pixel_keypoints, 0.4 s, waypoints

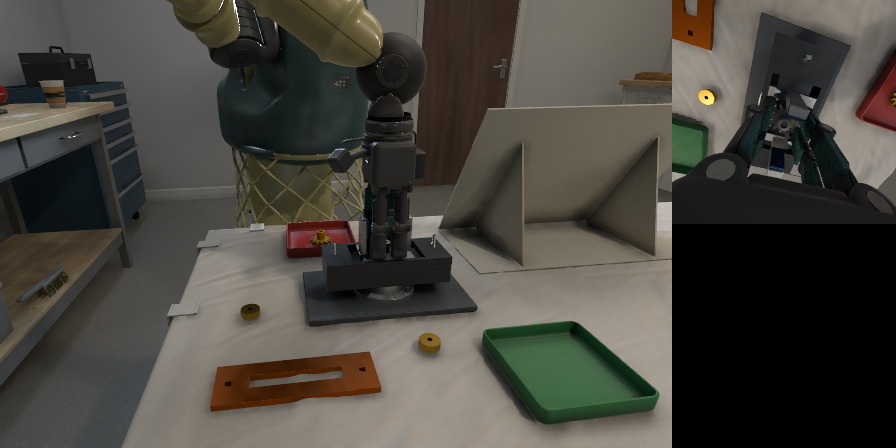R 71 23 589, 1 93 37, -14 -37 92, 33. Base. Camera 334, -1 -93 -37

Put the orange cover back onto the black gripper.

R550396496553529492543507501 B500500500
